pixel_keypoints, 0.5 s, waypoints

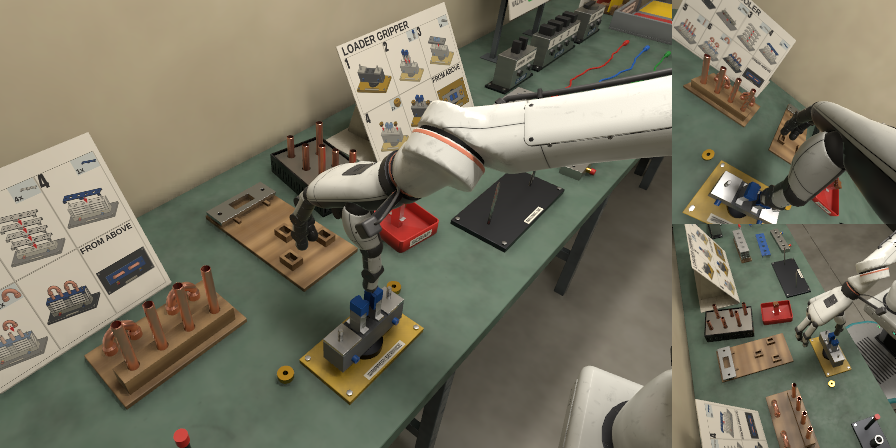R 2 50 782, -3 73 68, -73 -49 48, 109, tips 21 2 177, 34 131 178, 9 134 178, -14 57 93, -30 55 84. Base. Camera 724, 1 -75 -66

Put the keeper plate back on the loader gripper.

R461393603481501607444462578t500519500i500479500m500477500r500500500l500500500 B500500500
